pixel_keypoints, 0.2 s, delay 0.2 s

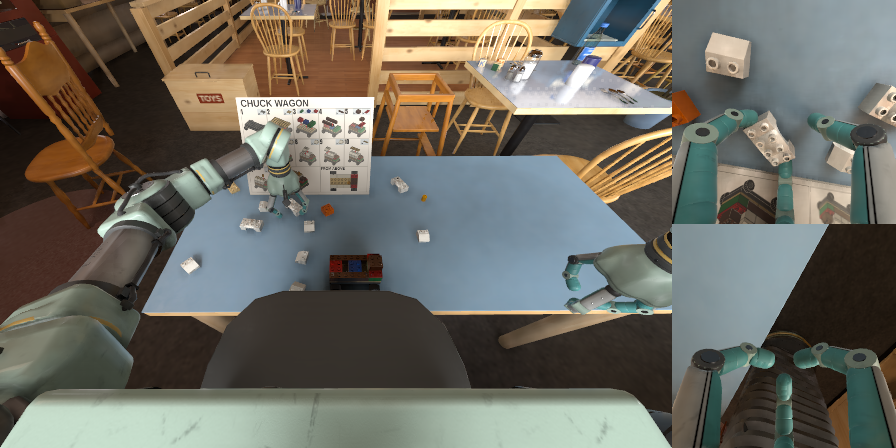R 457 141 424, 0 62 79, 0 79 -62, 24, tips 0 -20 132, 18 10 132, -17 10 133. L -152 -52 729, 0 62 78, -71 55 -44, 66, tips 0 38 146, 38 -20 146, -38 -20 146. Base. Head 0 52. Camera 1281, 0 -62 -79

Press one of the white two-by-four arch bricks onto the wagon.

R808566500730591504748629496t500500500i500500500m500500499 L446432500447480513458470487t500491498i484508495m517508495 B500500500 E501500
